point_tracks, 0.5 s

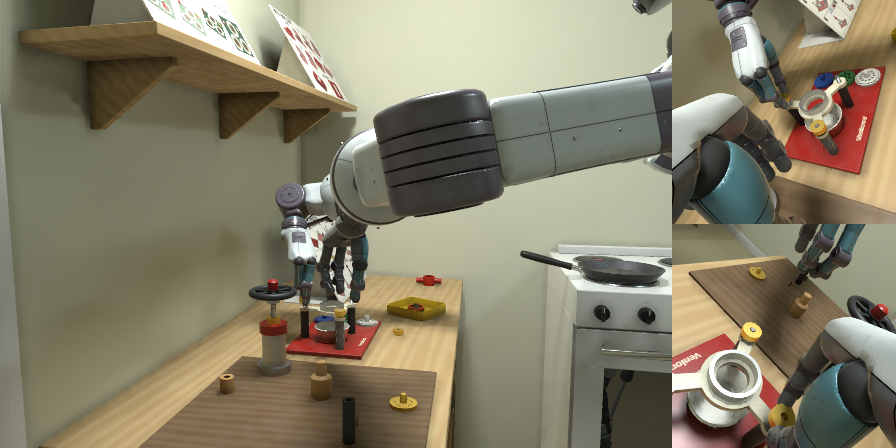R -78 178 1368, 0 99 12, 10 12 -99, 9, tips 21 37 153, 23 78 155, 9 55 79. L 19 134 1137, 1 99 12, 52 10 -85, 49, tips 21 -23 153, 30 -93 155, 6 -93 154. Base. Camera 457, -1 -99 -12
0: (303.0, 247.1, 1.354)
1: (303.2, 293.6, 1.383)
2: (303.8, 296.5, 1.354)
3: (0.021, 0.037, 0.153)
4: (0.023, 0.078, 0.155)
5: (0.009, 0.055, 0.079)
10: (344.0, 230.2, 1.122)
11: (353.7, 291.5, 1.108)
12: (335.7, 284.9, 1.166)
13: (0.021, -0.023, 0.153)
14: (0.030, -0.093, 0.155)
15: (0.006, -0.093, 0.154)
base: (0.000, 0.000, 0.000)

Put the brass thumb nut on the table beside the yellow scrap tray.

0: (317.6, 229.8, 1.365)
1: (318.4, 276.6, 1.390)
2: (317.4, 278.4, 1.370)
3: (0.022, 0.048, 0.150)
4: (0.026, 0.065, 0.151)
10: (344.1, 230.2, 1.123)
11: (353.8, 291.6, 1.108)
12: (335.8, 284.9, 1.167)
13: (0.022, -0.023, 0.153)
14: (0.030, -0.092, 0.154)
15: (0.006, -0.092, 0.154)
